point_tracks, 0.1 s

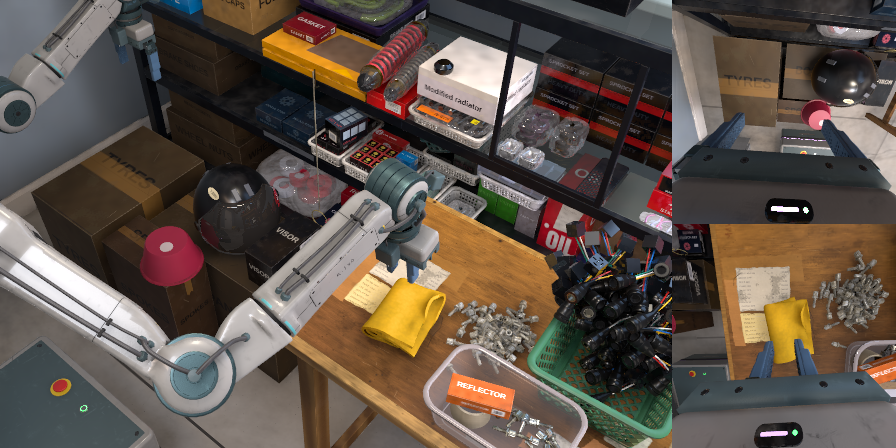R 108 74 1133, 12 58 80, 81 42 -42, 29. L -468 -376 1668, 1 71 70, 77 44 -46, 110. Camera 977, -1 -71 -70
0: (398.0, 225.6, 1.036)
1: (389.0, 261.9, 1.143)
2: (414.4, 275.2, 1.123)
10: (127.6, 18.9, 1.584)
11: (156.3, 74.5, 1.639)
12: (121.2, 56.0, 1.698)

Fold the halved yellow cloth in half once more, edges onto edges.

0: (422.3, 249.7, 1.052)
1: (400.3, 283.0, 1.158)
2: (429.8, 299.1, 1.140)
10: (127.7, 19.0, 1.584)
11: (156.4, 74.6, 1.639)
12: (121.3, 56.1, 1.698)
